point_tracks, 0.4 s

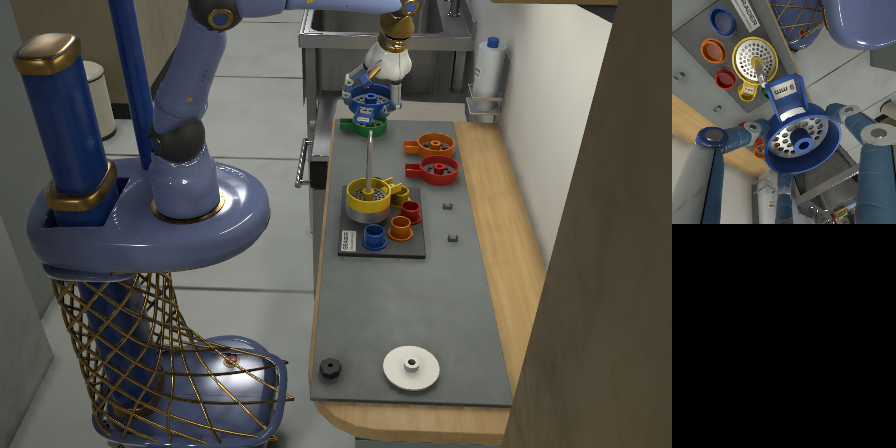R 87 -251 1340, -14 60 79, -44 -75 49, 83, tips 0 -27 146, 53 29 147, -53 31 147. Base. Camera 1742, 0 -80 -60
0: (388.8, 54.9, 1.245)
1: (389.2, 118.3, 1.315)
2: (365.5, 85.4, 1.365)
3: (0.000, -0.027, 0.146)
4: (0.053, 0.029, 0.147)
5: (-0.053, 0.031, 0.147)
base: (0.000, 0.000, 0.000)

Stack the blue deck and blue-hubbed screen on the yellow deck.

0: (398.1, 62.4, 1.193)
1: (396.7, 125.3, 1.267)
2: (365.2, 99.3, 1.298)
3: (0.000, -0.021, 0.143)
4: (0.041, 0.024, 0.147)
5: (-0.041, 0.025, 0.147)
